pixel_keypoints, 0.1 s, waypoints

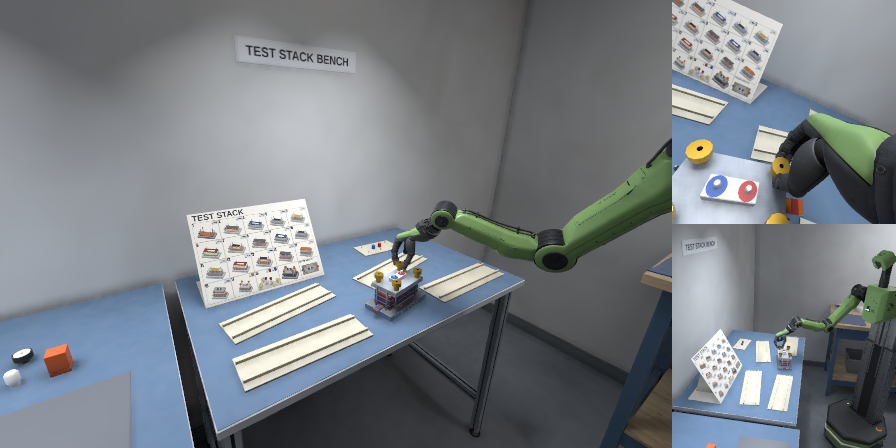R 213 129 1008, -19 96 23, -48 -29 83, 18, tips 14 28 125, 23 62 125, 10 61 125, -10 42 56. Base. Camera 559, 1 -95 -32

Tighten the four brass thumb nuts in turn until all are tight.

R575506502565559505560554494t508541480i497481492m494479490r500500500 B500500500
